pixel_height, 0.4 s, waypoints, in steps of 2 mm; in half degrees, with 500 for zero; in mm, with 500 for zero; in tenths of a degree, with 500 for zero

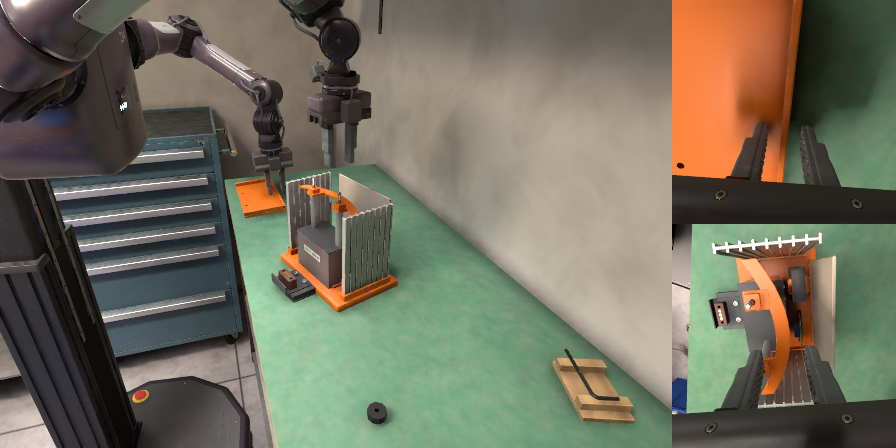R 7 251 754, 0 100 0, 82 0 57, 36. L -180 483 1153, 5 100 2, 95 -5 31, 28. Base. Camera 1329, 0 46 89, 100 0 0

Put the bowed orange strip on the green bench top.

R338191504500500499500 L275175446 B500500500
